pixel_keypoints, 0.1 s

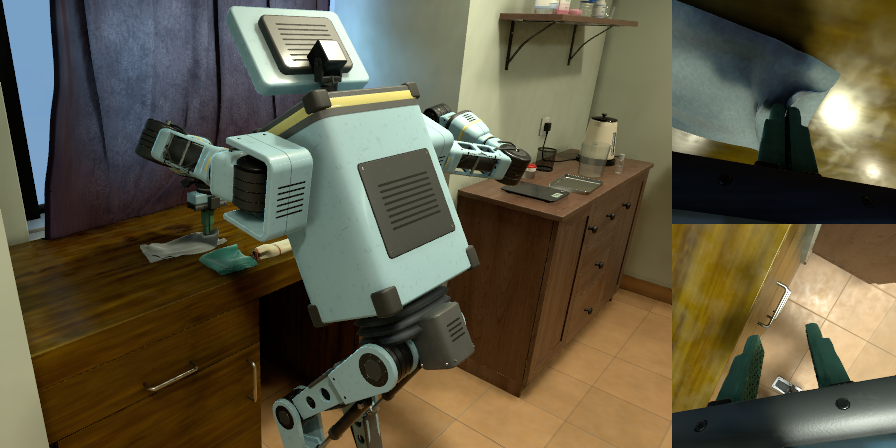R 324 -182 1818, -2 81 59, 100 5 -4, 40. L -394 17 1605, -7 95 32, 68 -19 71, 2. Base. Camera 1399, 4 -93 -36

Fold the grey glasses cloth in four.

R596374500 L372453503377508505368511501
